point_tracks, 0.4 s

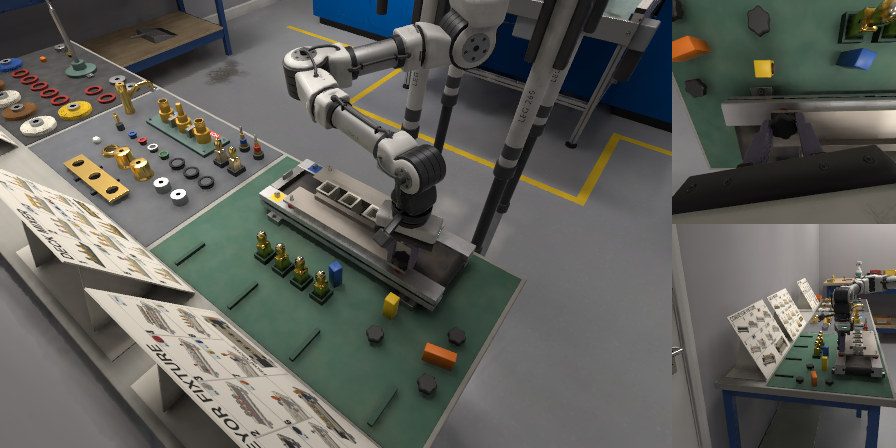R 130 67 783, 0 68 73, -89 -33 31, 33. Base. Camera 715, 0 -69 -73
0: (408.9, 214.7, 0.696)
1: (413.3, 261.8, 0.775)
2: (388.2, 252.2, 0.791)
base: (0.000, 0.000, 0.000)

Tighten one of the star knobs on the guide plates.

0: (409.1, 214.9, 0.695)
1: (405.9, 266.7, 0.767)
2: (396.3, 248.0, 0.799)
